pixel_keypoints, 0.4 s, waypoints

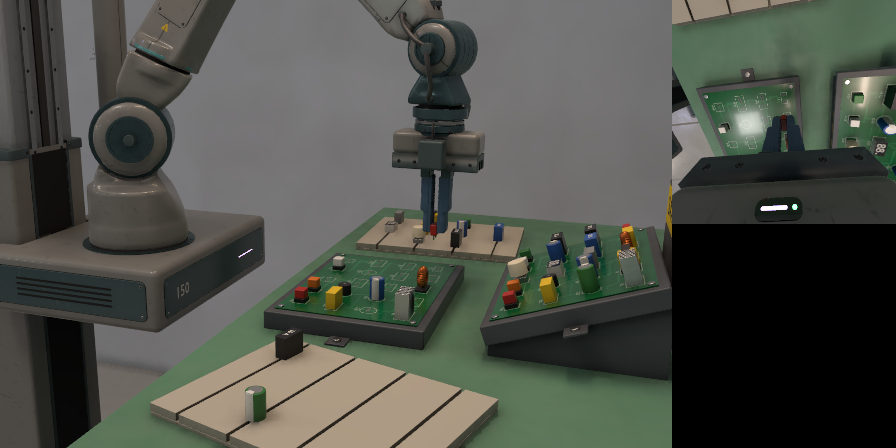R 131 -2 986, -1 97 24, 93 9 -34, 8. Camera 327, 1 -97 -24

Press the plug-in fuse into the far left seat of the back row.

R604373517593505515609507518
